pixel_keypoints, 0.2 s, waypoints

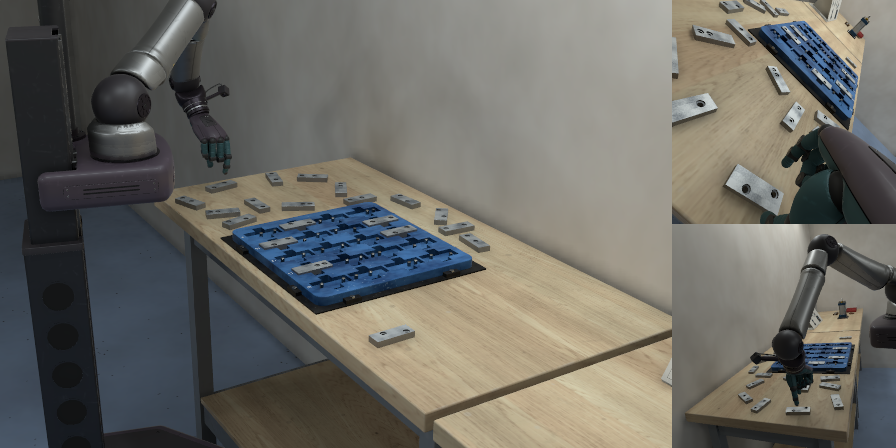R -305 -150 2429, 0 93 36, 65 28 -71, 34, tips 15 13 124, 15 81 126, 6 43 74, -10 40 66, -21 39 59. Base. Camera 810, 0 -93 -37

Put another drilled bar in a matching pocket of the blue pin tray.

R381353502378416501388423503t500505501i500495500m500500499r500500500l500500500 B500500500
